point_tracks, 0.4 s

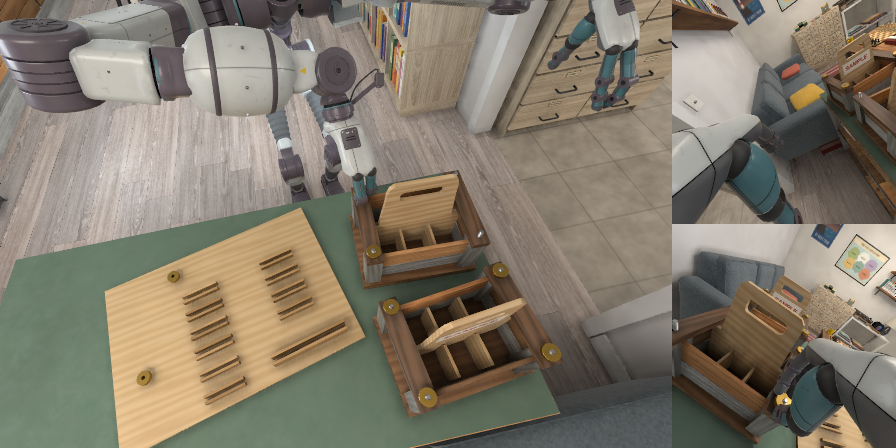R 57 -86 750, 9 51 86, 23 83 -52, 17, tips 21 39 153, 34 73 155, 9 79 155. L 512 -304 684, 8 50 86, -34 -80 49, 119, tips 21 14 152, 30 -130 154, 6 -130 154. Camera 1523, -7 -50 -86
0: (357.8, 149.8, 0.648)
1: (357.5, 180.0, 0.760)
2: (361.7, 192.2, 0.741)
3: (0.021, 0.039, 0.153)
4: (0.034, 0.073, 0.155)
5: (0.009, 0.079, 0.155)
10: (614.5, 21.0, 0.580)
11: (554.6, 61.6, 0.718)
12: (601.3, 99.8, 0.650)
13: (0.021, 0.014, 0.152)
14: (0.030, -0.130, 0.154)
15: (0.006, -0.130, 0.154)

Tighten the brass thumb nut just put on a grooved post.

0: (359.0, 149.3, 0.649)
1: (360.0, 182.2, 0.756)
2: (357.9, 188.9, 0.747)
3: (0.025, 0.071, 0.141)
4: (0.031, 0.057, 0.149)
5: (0.008, 0.060, 0.147)
10: (614.3, 20.8, 0.580)
11: (554.4, 61.5, 0.718)
12: (601.1, 99.7, 0.650)
